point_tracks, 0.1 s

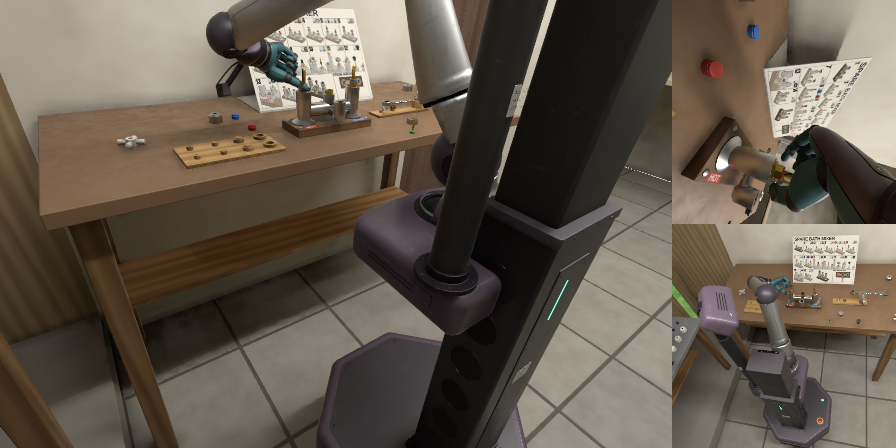R -84 -340 900, 80 31 51, -31 -52 80, 21, tips 15 22 125, 15 71 125, 6 43 74, -10 40 66, -21 39 60. Base. Camera 1151, 5 -84 -53
0: (256.1, 57.3, 0.839)
1: (302.7, 85.8, 0.884)
2: (298.9, 82.1, 0.916)
3: (0.015, 0.022, 0.125)
4: (0.015, 0.071, 0.125)
5: (0.006, 0.043, 0.074)
6: (-0.010, 0.040, 0.066)
7: (-0.021, 0.039, 0.060)
base: (0.000, 0.000, 0.000)

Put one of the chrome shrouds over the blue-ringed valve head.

0: (249.3, 53.3, 0.829)
1: (296.7, 82.3, 0.875)
2: (293.0, 78.7, 0.907)
5: (0.006, 0.044, 0.074)
7: (-0.021, 0.039, 0.059)
